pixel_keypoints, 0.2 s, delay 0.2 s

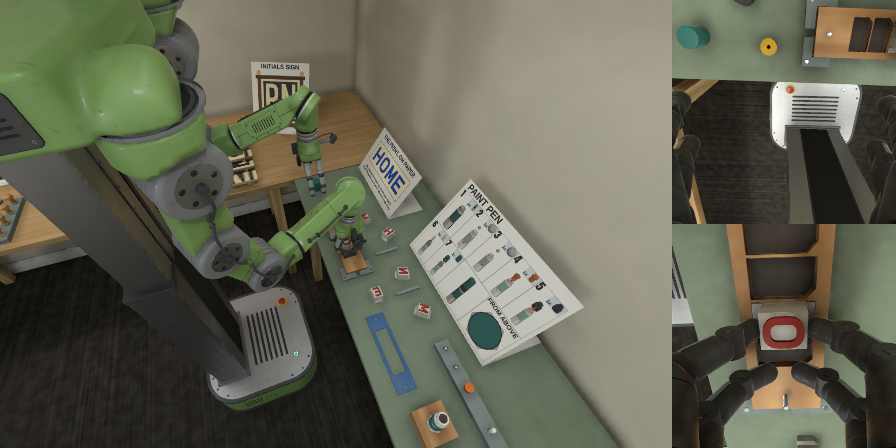R 41 73 1065, 2 63 78, 95 -26 19, 29, tips 18 -22 147, 18 22 147, -18 13 145, -18 -13 144. L -81 -156 1043, 1 63 78, 34 73 -59, 126, tips 18 74 147, 18 -74 147, -18 -74 147, -18 74 147. Base. Camera 920, -1 -63 -78

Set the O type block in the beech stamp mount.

R512498501503536500519529502t500499500i500501500m500500499 L471381500 B500500500
